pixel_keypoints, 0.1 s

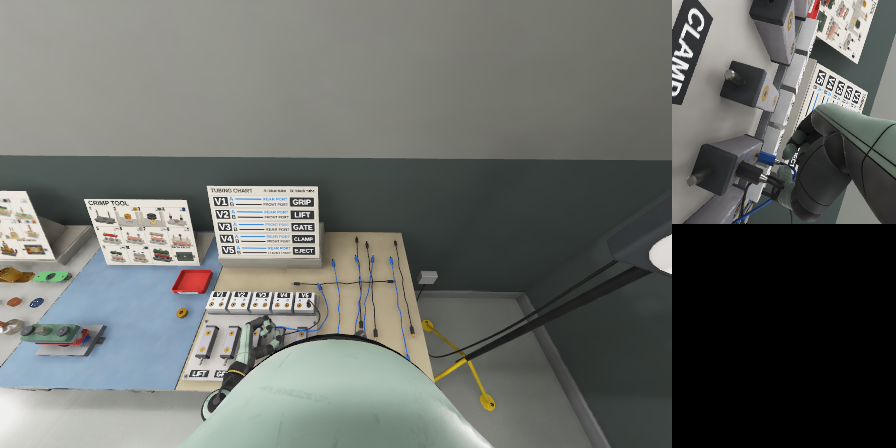R -197 350 777, 71 -16 68, -63 -58 51, 1, tips 21 42 129, 24 72 130, 8 52 88, -13 48 78. Base. Head 0 49. Camera 902, 0 -66 -75

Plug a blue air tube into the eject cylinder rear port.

R407680499444658496439646503t501497500i501500500m500500502r500499502 B500500500
